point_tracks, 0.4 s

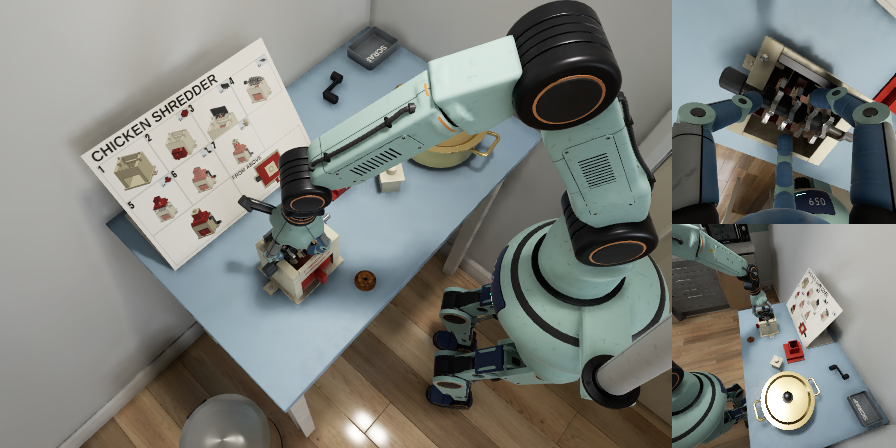R -82 38 927, -15 40 90, 70 -60 38, 55, tips 0 -32 146, 32 18 147, -31 19 147. Base. Camera 961, 0 -48 -88
0: (296.7, 216.9, 0.818)
1: (276.9, 255.3, 0.913)
2: (305.9, 230.8, 0.941)
3: (0.000, -0.032, 0.146)
4: (0.032, 0.018, 0.147)
5: (-0.031, 0.019, 0.147)
base: (0.000, 0.000, 0.000)

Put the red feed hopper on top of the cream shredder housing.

0: (295.8, 210.4, 0.803)
1: (277.0, 249.4, 0.898)
2: (304.0, 226.4, 0.925)
4: (0.028, 0.016, 0.147)
5: (-0.029, 0.016, 0.147)
